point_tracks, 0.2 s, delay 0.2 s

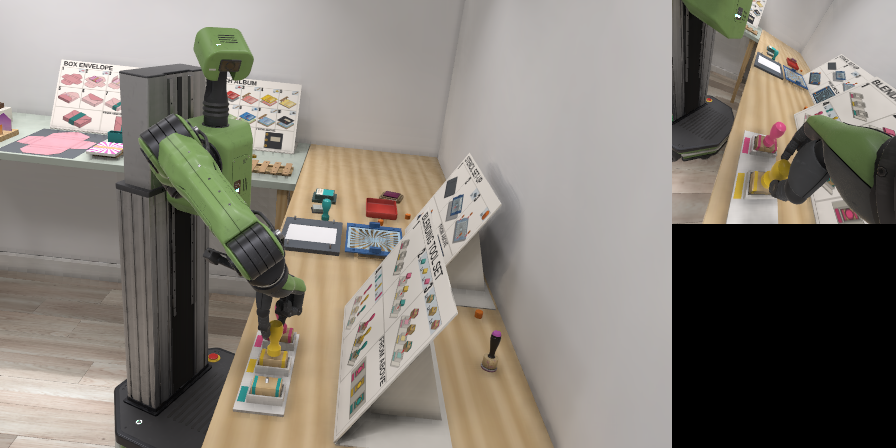R -110 182 1029, -12 91 40, 46 -30 84, 19, tips 17 23 124, 15 70 125, 7 45 69, -11 42 62. Base. Camera 675, 10 -92 -39
0: (278.9, 265.6, 0.981)
1: (267.6, 329.5, 1.012)
2: (279.5, 319.6, 1.045)
3: (0.017, 0.023, 0.124)
4: (0.015, 0.070, 0.125)
5: (0.007, 0.045, 0.069)
6: (-0.011, 0.042, 0.062)
base: (0.000, 0.000, 0.000)

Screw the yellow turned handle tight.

0: (279.0, 265.7, 0.982)
1: (269.8, 327.7, 1.018)
2: (277.4, 321.4, 1.040)
3: (-0.002, 0.034, 0.124)
4: (0.031, 0.059, 0.125)
5: (0.007, 0.045, 0.070)
